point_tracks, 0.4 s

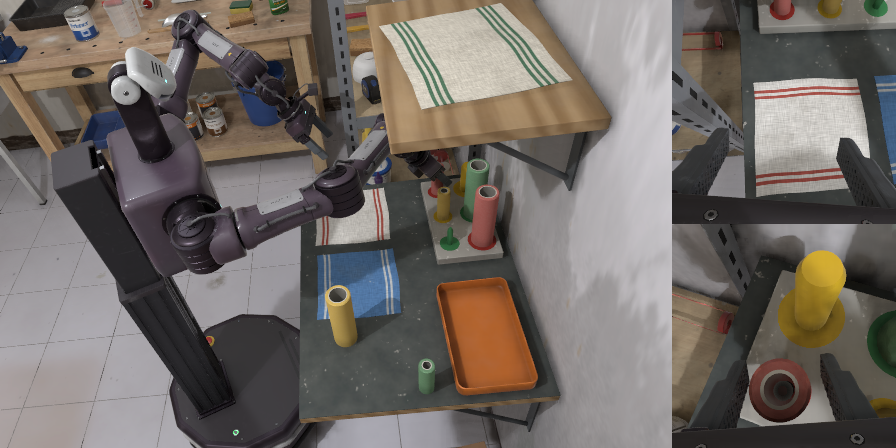R 297 -137 1505, 60 35 72, 43 62 -66, 56. L -29 -218 1440, 65 56 51, -11 73 -67, 85. Base. Camera 1114, -12 -68 -72
0: (419.3, 156.0, 1.418)
1: (432.3, 167.2, 1.530)
2: (447.4, 182.2, 1.480)
10: (293.9, 113.1, 1.379)
11: (321.9, 155.3, 1.405)
12: (326.8, 130.7, 1.475)
base: (0.000, 0.000, 0.000)

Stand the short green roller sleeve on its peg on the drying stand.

0: (411.9, 142.3, 1.375)
1: (425.9, 154.8, 1.487)
2: (441.3, 169.9, 1.437)
10: (294.0, 113.2, 1.379)
11: (322.1, 155.3, 1.405)
12: (326.9, 130.7, 1.475)
